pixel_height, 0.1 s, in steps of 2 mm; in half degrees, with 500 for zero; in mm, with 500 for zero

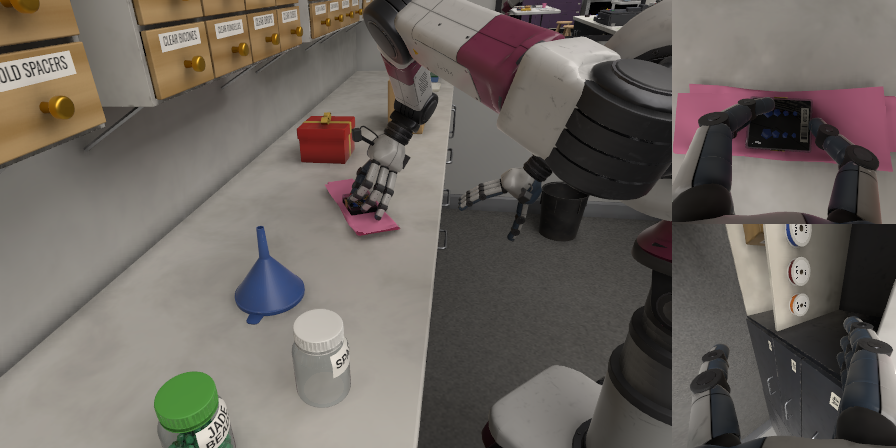R 347 523 972, -55 82 14, -80 -57 20, 126, tips 0 -76 145, 23 74 147, 0 74 147, -23 74 147. L 30 416 902, -54 82 -20, -24 8 97, 68, tips 0 38 145, 23 -19 144, 0 -47 147, -23 -78 145. Camera 1322, -3 47 88, 100 6 0

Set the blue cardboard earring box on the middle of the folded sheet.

R488217400t500500500i500499500m500500500r500500500 L359196453500500500501t500513501i500469503m500497500r500484491
